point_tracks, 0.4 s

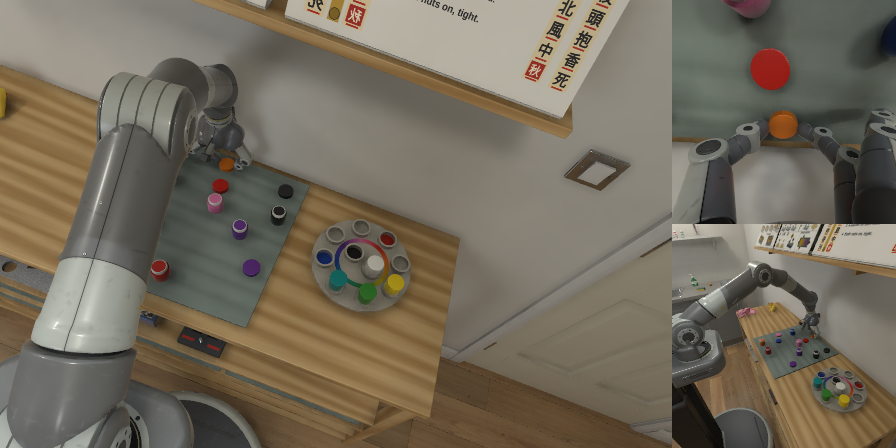R -299 -173 1129, -14 43 89, -94 -35 2, 36, tips 0 -32 176, 30 115 165, 0 28 177, -30 119 162. Base. Camera 926, 19 -53 -82
0: (220.7, 132.1, 1.022)
1: (235.0, 163.1, 1.129)
2: (215.7, 156.0, 1.130)
3: (0.000, -0.032, 0.176)
4: (0.030, 0.115, 0.165)
5: (0.000, 0.028, 0.177)
6: (-0.030, 0.119, 0.162)
base: (0.000, 0.000, 0.000)

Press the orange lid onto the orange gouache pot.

0: (220.5, 128.8, 1.011)
1: (232.2, 159.4, 1.118)
2: (218.0, 154.1, 1.119)
3: (0.000, -0.026, 0.175)
4: (0.030, 0.110, 0.169)
5: (0.000, 0.020, 0.175)
6: (-0.030, 0.106, 0.170)
